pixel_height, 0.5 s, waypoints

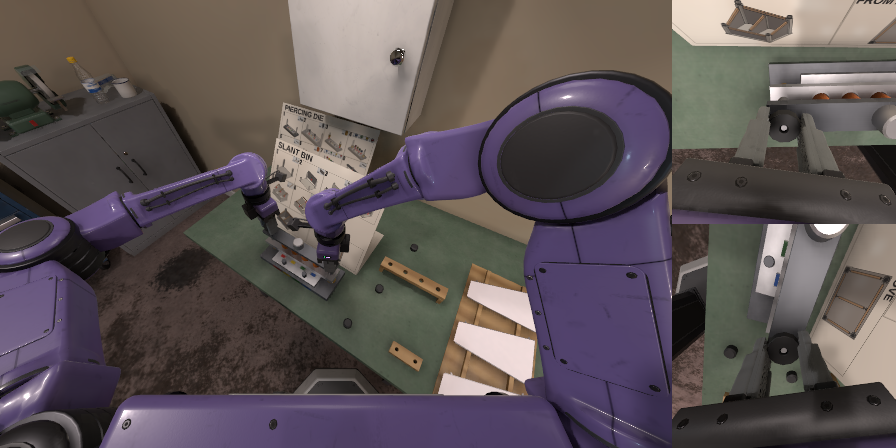R -14 543 297, 0 100 0, 11 0 99, 32. L -202 544 419, 0 100 -1, 71 0 -70, 32. Base. Head 0 52. Camera 676, 0 79 62, 100 0 0

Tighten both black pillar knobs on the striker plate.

R330260134500531500490 L268224133500536500490
